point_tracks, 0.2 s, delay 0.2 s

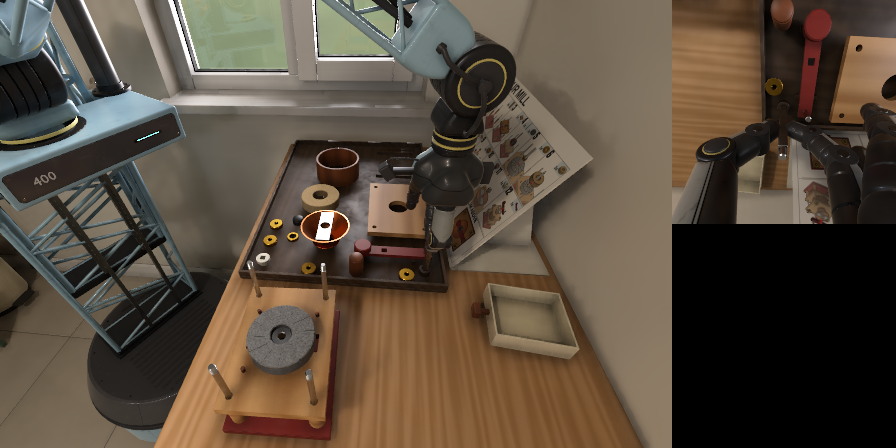R 173 22 579, 3 75 66, 11 -66 74, 4, tips 0 -16 175, 30 99 175, 0 11 177, -30 102 173. Camera 1364, -3 -75 -66
0: (443.6, 179.4, 0.500)
1: (431.7, 240.0, 0.570)
2: (430.2, 230.8, 0.588)
3: (0.000, -0.016, 0.175)
4: (0.030, 0.099, 0.175)
5: (0.000, 0.011, 0.177)
6: (-0.030, 0.102, 0.173)

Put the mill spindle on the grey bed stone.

0: (444.1, 176.9, 0.496)
1: (431.9, 237.4, 0.568)
2: (430.7, 229.8, 0.583)
3: (0.000, -0.001, 0.168)
4: (0.030, 0.095, 0.176)
5: (0.000, -0.013, 0.165)
6: (-0.030, 0.099, 0.175)
